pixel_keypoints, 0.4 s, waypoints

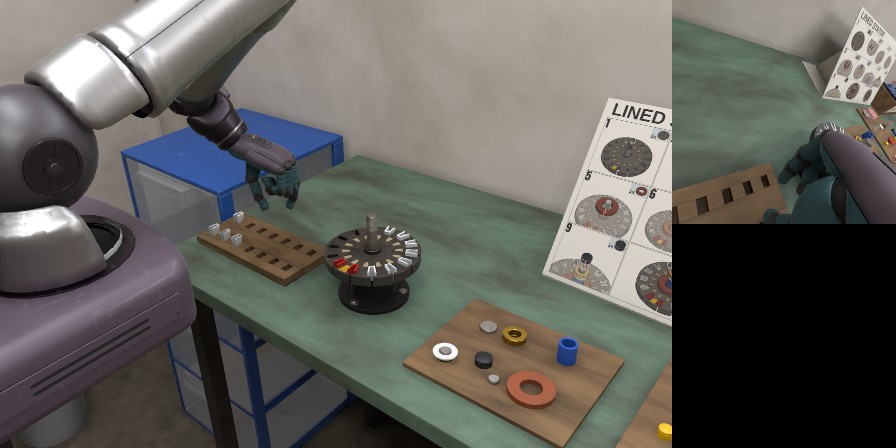R -102 -37 1067, 6 88 48, 100 -5 -3, 16, tips 15 25 124, 16 69 126, 6 43 74, -10 40 66, -22 39 59. Base. Camera 592, -6 -87 -48

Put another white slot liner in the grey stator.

R403379526401479517422468534t500500500i500500500m500500500r500500500l500500500
